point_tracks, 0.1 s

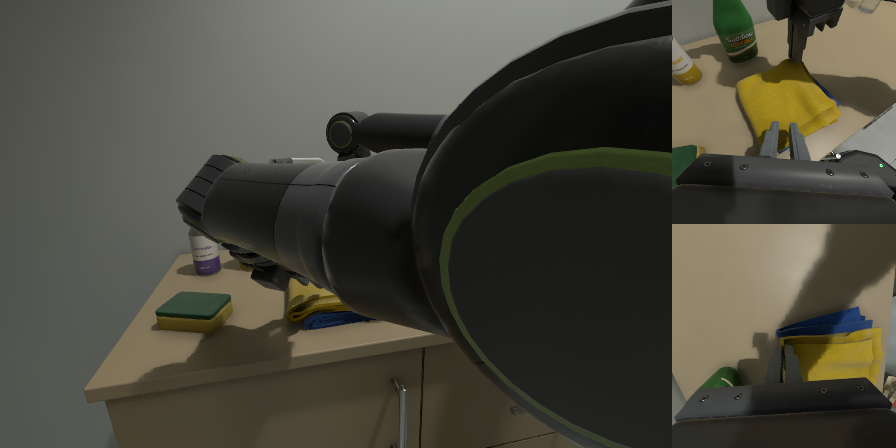R 47 43 620, 11 95 29, 12 28 -95, 4. L -36 78 479, 33 48 81, 90 9 -42, 14. Camera 286, -4 -96 -29
0: (354.1, 182.7, 0.585)
1: (358.8, 243.5, 0.631)
2: (361.3, 247.9, 0.609)
10: (270.4, 240.5, 0.381)
11: (320.9, 278.9, 0.472)
12: (300.3, 275.2, 0.486)

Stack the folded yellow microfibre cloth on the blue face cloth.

0: (354.7, 183.1, 0.583)
1: (359.4, 244.0, 0.630)
2: (362.0, 248.6, 0.606)
